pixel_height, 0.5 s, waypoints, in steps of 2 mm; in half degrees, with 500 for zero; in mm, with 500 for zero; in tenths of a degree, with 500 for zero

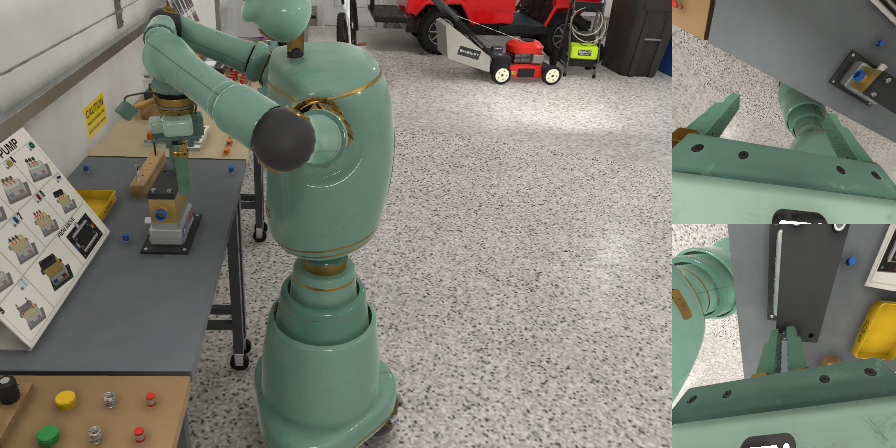R -354 560 1261, 0 100 0, -94 0 -35, 9. L -268 445 968, 0 100 0, -30 0 95, 110. Base. Camera 1567, 2 49 87, 100 -4 0

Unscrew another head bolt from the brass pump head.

R179165504501380500498 L181173561 B500500500
